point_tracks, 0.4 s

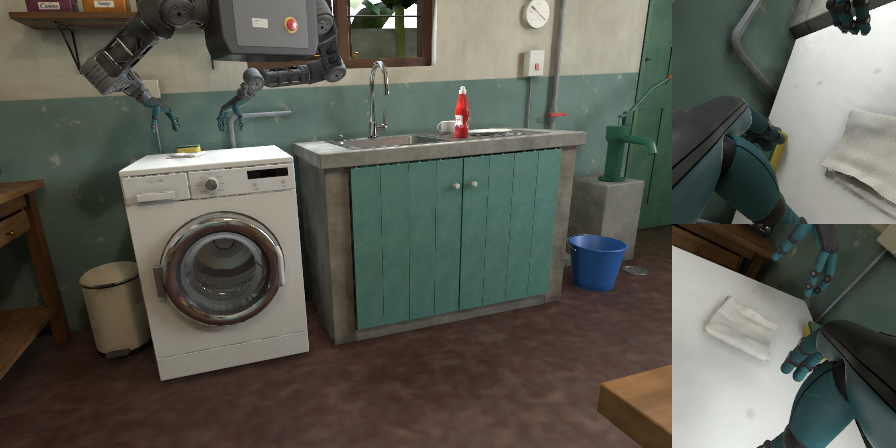R -441 -402 1725, -1 95 30, -97 -9 24, 76, tips 15 1 124, 21 92 126, 4 92 125, -12 93 122. L -723 -401 1736, 6 96 27, -63 25 -73, 95, tips 15 8 124, 21 -101 126, 4 -102 125, -13 -102 121. Base. Camera 1023, -5 -96 -28
0: (228.6, 97.7, 1.689)
1: (240.7, 127.9, 1.713)
2: (220.1, 127.1, 1.736)
3: (0.015, 0.001, 0.124)
4: (0.021, 0.092, 0.126)
5: (0.004, 0.092, 0.125)
6: (-0.012, 0.093, 0.122)
10: (159.5, 98.9, 1.703)
11: (151.4, 129.5, 1.693)
12: (176.8, 127.4, 1.778)
13: (0.015, 0.008, 0.124)
14: (0.021, -0.101, 0.126)
15: (0.004, -0.102, 0.125)
16: (-0.013, -0.102, 0.121)
base: (0.000, 0.000, 0.000)

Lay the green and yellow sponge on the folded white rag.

0: (228.5, 97.7, 1.689)
1: (240.8, 127.9, 1.713)
2: (220.1, 127.1, 1.736)
4: (0.021, 0.093, 0.125)
6: (-0.012, 0.092, 0.122)
10: (165.2, 99.5, 1.741)
11: (160.8, 129.2, 1.733)
12: (178.3, 127.6, 1.816)
13: (0.015, -0.008, 0.127)
14: (0.021, -0.095, 0.127)
15: (0.004, -0.096, 0.125)
16: (-0.013, -0.099, 0.121)
